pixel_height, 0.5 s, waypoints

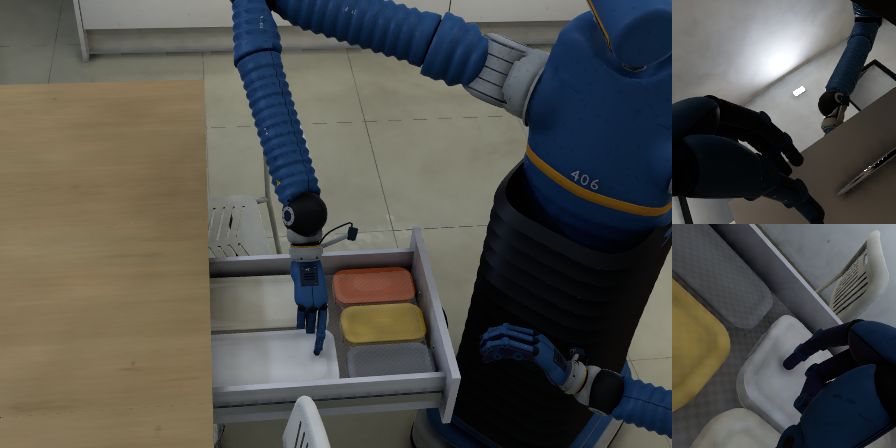R 26 1366 1150, 0 100 0, 12 0 -99, 71, tips 15 -18 141, 15 103 142, 7 34 80, -9 31 70. L 368 1357 1093, -92 31 23, 30 95 -7, 35, tips 15 -16 144, 23 -67 142, 6 -67 142, -10 -67 138. Camera 1431, 4 69 73, 100 -5 0

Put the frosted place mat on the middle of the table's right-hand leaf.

R313325061500500500436t501544506i502455495m500500491r500501492 L488349074500500500501t500501500i500500500m500500500r500500500
